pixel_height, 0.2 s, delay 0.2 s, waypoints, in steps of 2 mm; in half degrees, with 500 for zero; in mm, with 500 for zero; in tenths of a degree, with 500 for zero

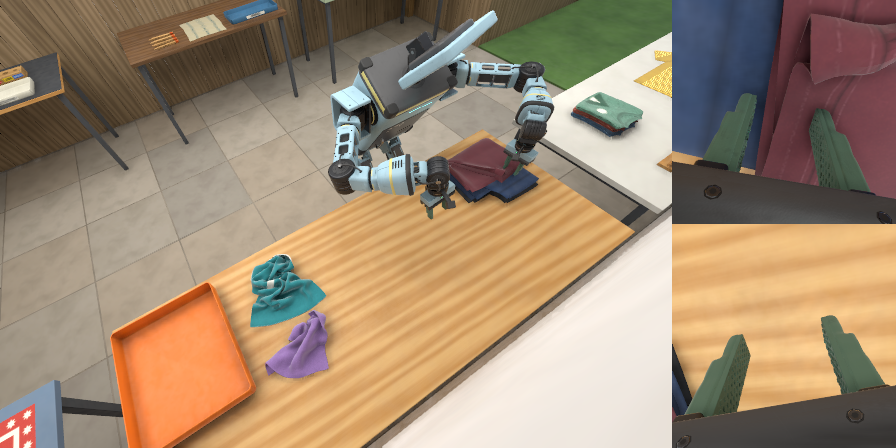R 296 922 671, 18 98 -1, -84 15 -52, 55. L 679 1021 948, 0 100 0, -61 0 80, 42. Base. Camera 1874, -7 82 56, 100 8 0

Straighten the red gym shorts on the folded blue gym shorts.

R437210476500500500500 L509169424500500500480 B499500500
